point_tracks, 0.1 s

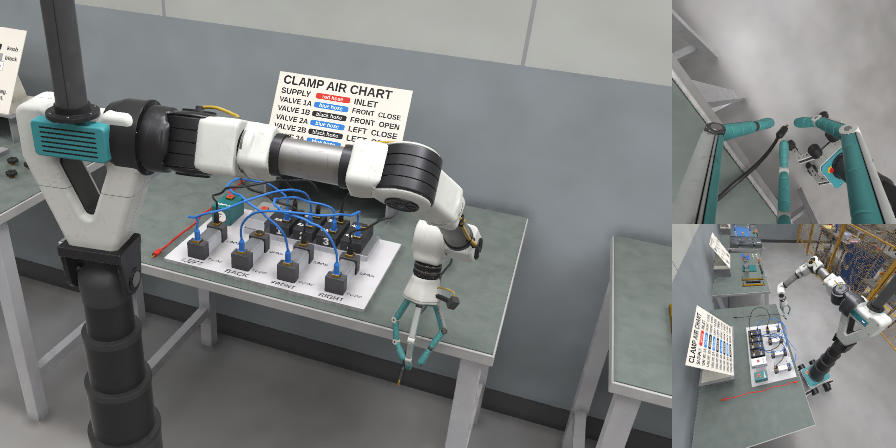R 168 306 1491, -14 96 25, -97 -7 -25, 35, tips 0 -24 200, 21 12 199, -21 12 199. Base. Camera 1803, 5 -87 -48
0: (418.9, 309.8, 1.460)
1: (421.3, 359.4, 1.498)
2: (398.4, 359.0, 1.484)
3: (0.000, -0.024, 0.200)
4: (0.021, 0.012, 0.199)
5: (-0.021, 0.012, 0.199)
base: (0.000, 0.000, 0.000)

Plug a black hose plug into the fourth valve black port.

0: (417.5, 314.0, 1.472)
1: (417.3, 362.6, 1.511)
2: (396.9, 361.7, 1.499)
3: (0.000, -0.020, 0.199)
4: (0.017, 0.010, 0.199)
5: (-0.018, 0.011, 0.199)
